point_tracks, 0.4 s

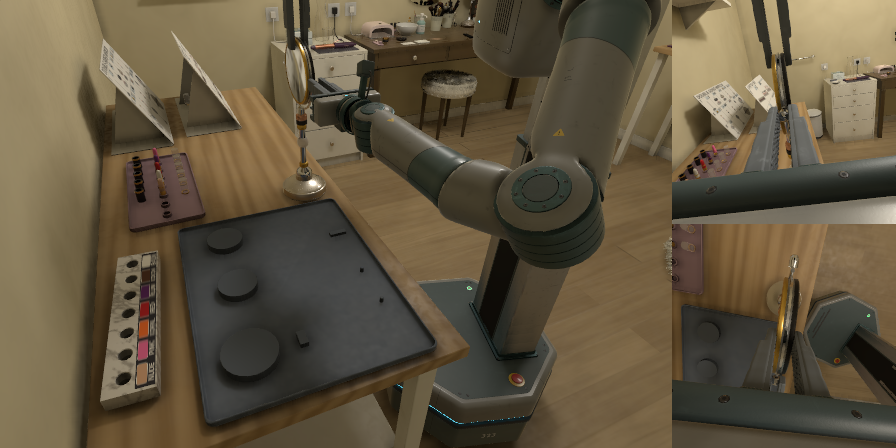R -86 -411 962, -1 81 58, 91 -24 34, 20. L -40 -300 916, -41 -53 74, 91 -24 34, 12. Base. Camera 614, 0 -81 -58
0: (294.3, -18.4, 0.892)
1: (288.6, 42.9, 0.956)
2: (305.2, 41.3, 0.969)
10: (339.7, 102.0, 0.827)
11: (323.3, 83.3, 0.921)
12: (309.4, 85.2, 0.910)
base: (0.000, 0.000, 0.000)

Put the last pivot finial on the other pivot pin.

0: (294.3, -18.4, 0.892)
1: (292.7, 42.4, 0.959)
2: (301.1, 41.6, 0.966)
10: (339.0, 101.4, 0.829)
11: (320.0, 83.2, 0.921)
12: (311.5, 84.4, 0.915)
